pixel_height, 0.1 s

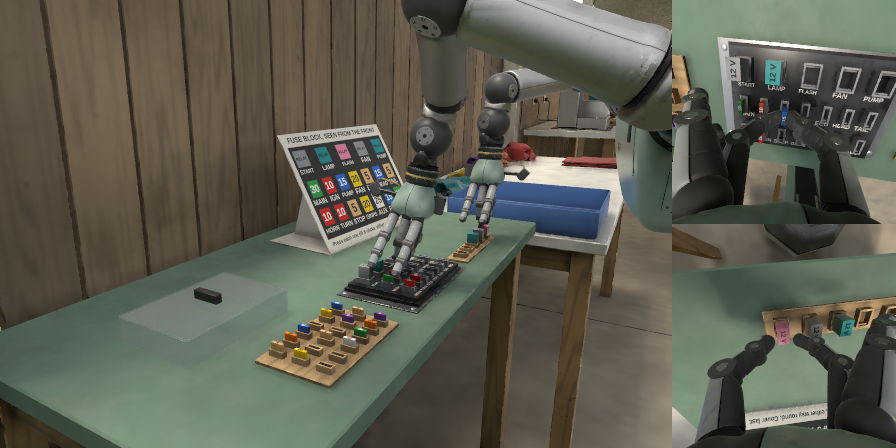R 363 318 1229, -6 99 -11, -52 -13 -85, 20, tips 0 -20 145, 23 98 133, 0 18 146, -23 98 133. L 125 317 928, -19 98 -3, 50 12 86, 0, tips 0 9 144, 23 -88 141, 0 -7 146, -23 -84 143. Base. Camera 373, 0 26 97, 100 1 0

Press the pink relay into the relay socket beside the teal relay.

R482222045500500500499t500501500i500504496m500499500r500504496 L402258056t500479488i500500500m500533478r500494496 B500500500
